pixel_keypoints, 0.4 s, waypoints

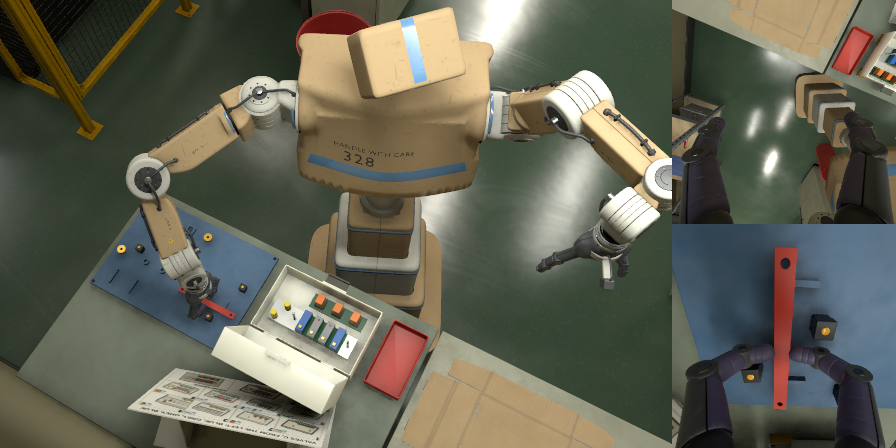R -340 209 1801, 2 43 90, 47 -80 37, 13, tips 0 -17 130, 0 13 130. L 465 86 1281, 1 43 90, -100 -6 5, 126, tips 0 75 146, 0 -74 147. Base. Camera 1718, -1 -43 -90

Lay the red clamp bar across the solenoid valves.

R362591497369619498373610495t500507497i500493496 L765528500705563500783570500
